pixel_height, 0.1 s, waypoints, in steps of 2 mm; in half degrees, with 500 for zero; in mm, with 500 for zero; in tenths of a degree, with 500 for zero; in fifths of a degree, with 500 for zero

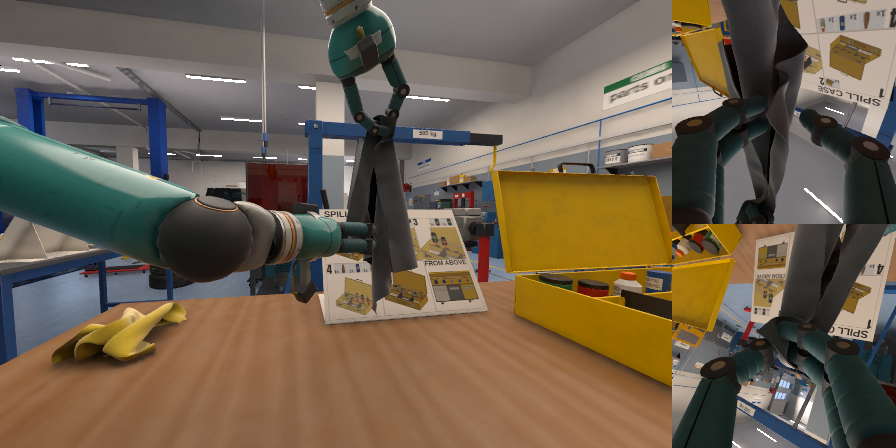R 80 -146 383, 42 66 62, -90 38 20, 0, tips 0 -7 145, 12 2 146, -12 3 147. L 30 39 382, 61 6 79, -79 0 61, 29, tips 0 23 146, 12 -23 147, -12 -23 147. Base. Head 12 3. Camera 1108, 0 5 100, 100 0 0

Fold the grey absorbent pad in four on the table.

R383123627t500516492i500487494m500487493 L353234534499501501491t500495500i500505500m500505500 B500500500 E500501
